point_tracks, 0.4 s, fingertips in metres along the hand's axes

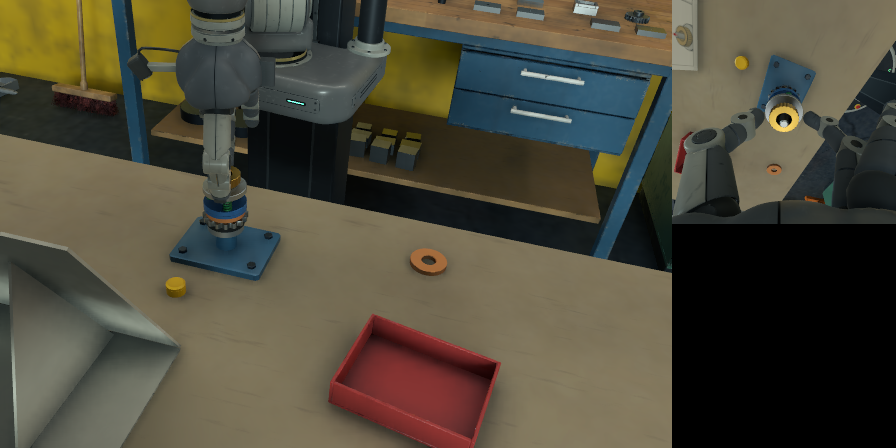R -146 -71 809, -7 81 59, -5 -59 80, 54, tips 0 -39 175, 30 125 157, 0 38 178, -30 123 158. Camera 565, 8 -80 -59
0: (219.1, 81.1, 0.739)
1: (219.7, 183.4, 0.780)
2: (224.8, 153.8, 0.839)
3 thumb: (0.000, -0.039, 0.175)
4 index: (0.030, 0.125, 0.157)
5 middle: (0.000, 0.038, 0.178)
6 ring: (-0.030, 0.123, 0.158)

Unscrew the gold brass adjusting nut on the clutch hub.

0: (219.5, 81.2, 0.738)
1: (220.3, 182.6, 0.781)
2: (224.7, 154.7, 0.837)
3 thumb: (0.000, -0.039, 0.176)
4 index: (0.030, 0.124, 0.157)
5 middle: (0.000, 0.037, 0.178)
6 ring: (-0.030, 0.124, 0.157)
